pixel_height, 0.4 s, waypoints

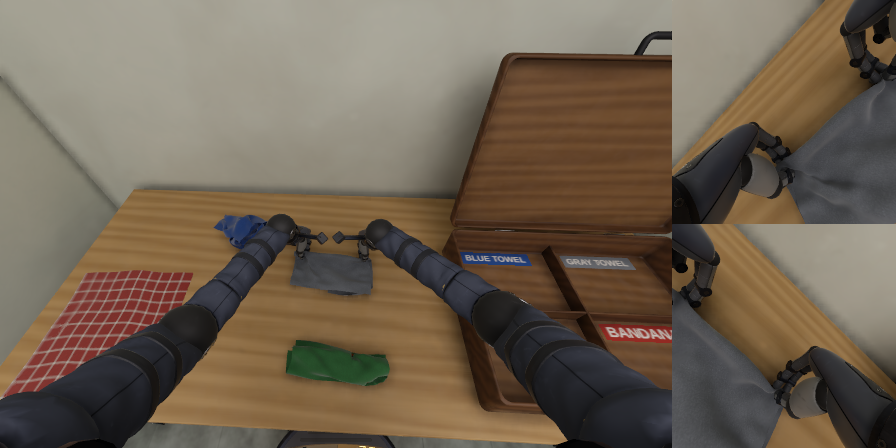R 90 741 483, 1 99 -17, -4 17 98, 0, tips 16 41 123, 24 54 125, 6 53 125, -10 43 56, -22 41 51. L -107 743 497, -4 98 -17, -23 -17 -96, 1, tips 16 -38 123, 23 -53 124, 6 -53 125, -10 -43 56, -22 -42 51. Base. Head 0 50. Camera 771, 0 77 64, 100 0 0

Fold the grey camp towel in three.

R363256030500500500503t500494500i500507500m500508500r500499502l500499501 L302253028500500500505t500504500i501492501m500492500r500501502l501501501 B500500500 E500501
